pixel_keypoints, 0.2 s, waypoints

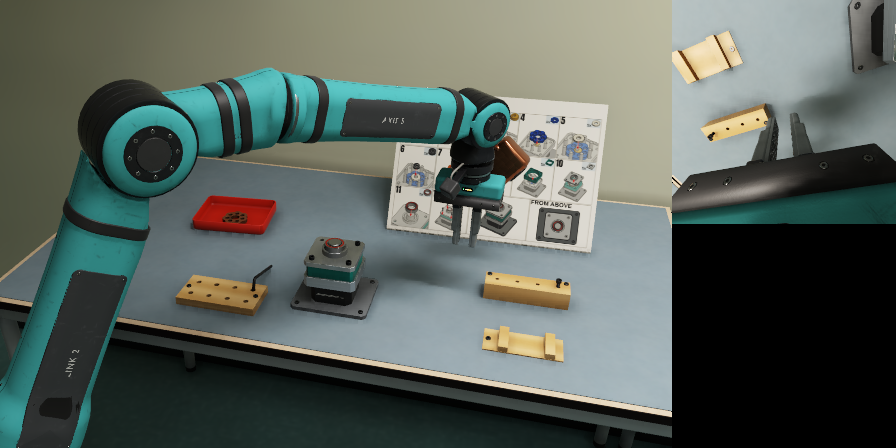R 228 24 1227, 0 87 49, -94 -17 31, 18. Camera 749, -1 -87 -49

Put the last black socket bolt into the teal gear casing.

R671443499673536500651530499
